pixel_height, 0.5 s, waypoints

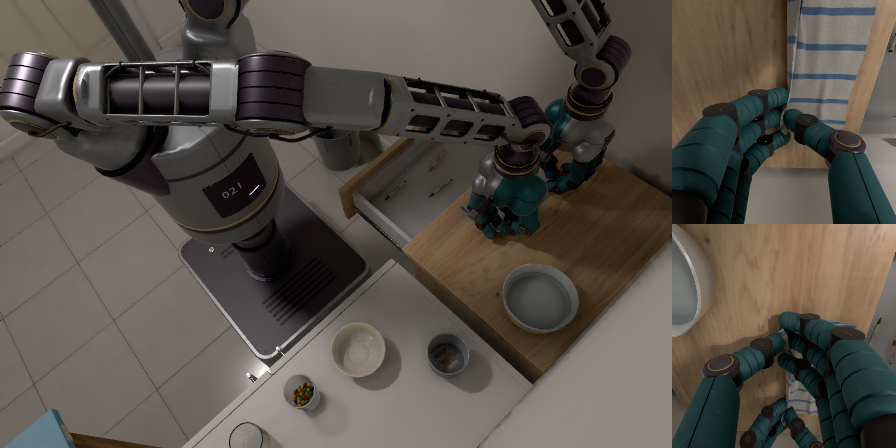R 247 1034 557, 5 100 -3, -66 5 75, 0, tips 0 -13 232, 37 5 233, 0 15 238, -37 1 233. L 400 1036 688, 1 100 -2, -66 2 75, 0, tips 0 13 232, 37 -5 233, 0 -14 237, -37 -1 233. Camera 1220, -13 86 49, 99 15 0

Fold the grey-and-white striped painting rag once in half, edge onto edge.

R506225185499500498500t500509496i500500500m500487495r500500500 L559175183499500498500t500490495i500501499m500511496r500500500
